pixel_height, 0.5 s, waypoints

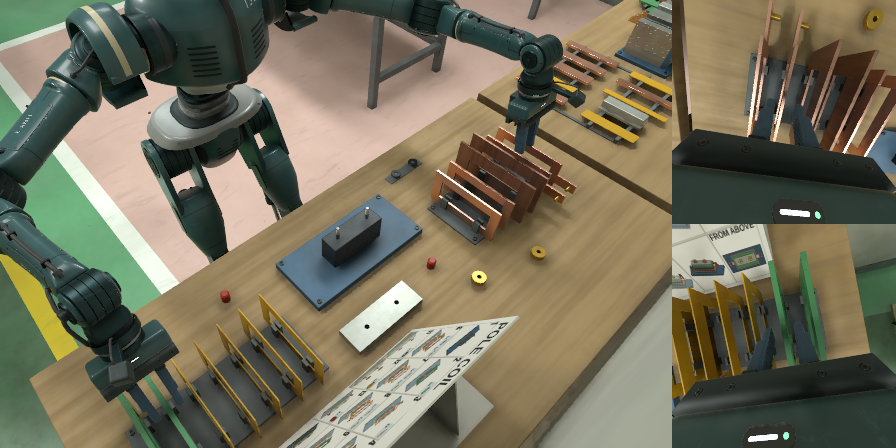R -249 756 263, 33 87 -37, -75 0 -66, 28. L 428 742 837, 12 98 -13, -75 0 -66, 26. Base. Camera 868, 1 78 63, 100 -1 0

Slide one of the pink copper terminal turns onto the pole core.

R170411096500500499472 L524143127500500500500 B500500500
